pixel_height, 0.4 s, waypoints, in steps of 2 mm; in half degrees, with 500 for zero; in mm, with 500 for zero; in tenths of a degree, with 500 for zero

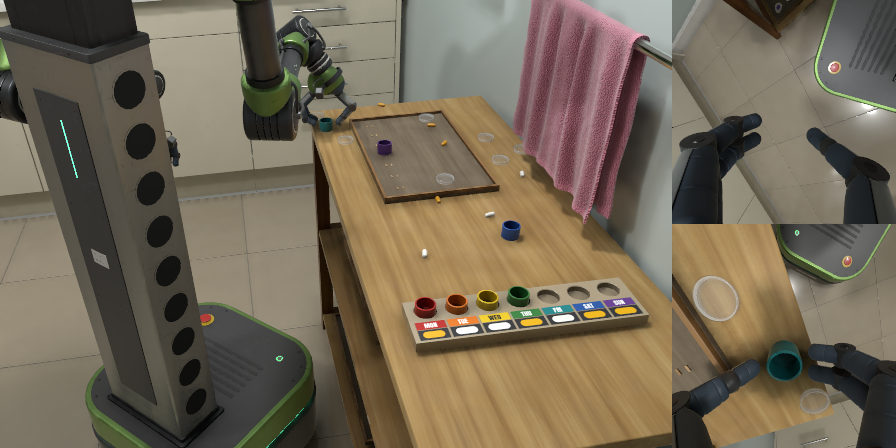R -43 709 1519, -3 100 0, -99 -3 11, 46, tips 0 -32 130, 12 31 131, -12 31 131. L -460 795 1458, 15 94 30, -43 34 -84, 49, tips 0 34 146, 12 -33 147, -12 -33 147. Base. Camera 1482, -1 55 83, 100 3 0

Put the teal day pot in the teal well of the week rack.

R326124385500500500492t500504500i500495500m500496500 L163169344500500500501t500500500i500500500m500500500 B500500500
